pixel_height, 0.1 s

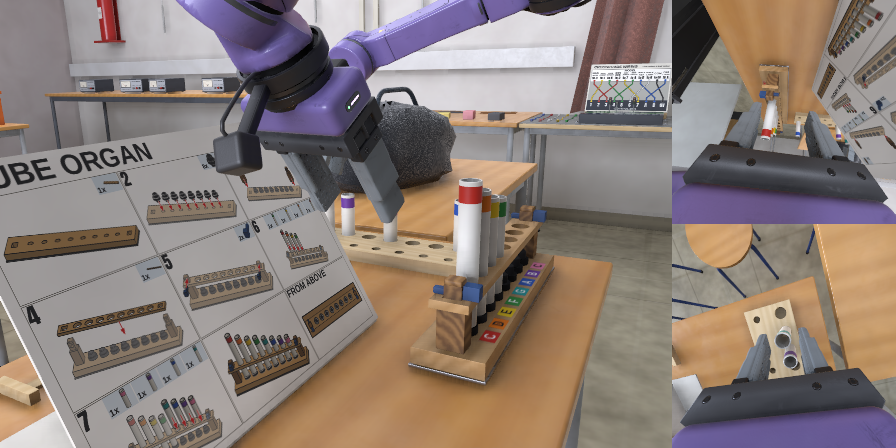R -20 188 1071, -26 95 18, 59 0 81, 41. L 15 114 498, 37 82 44, -77 0 64, 62. Base. Camera 330, -1 27 96, 100 2 0

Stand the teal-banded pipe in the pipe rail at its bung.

R326169139500500500500 L354196216
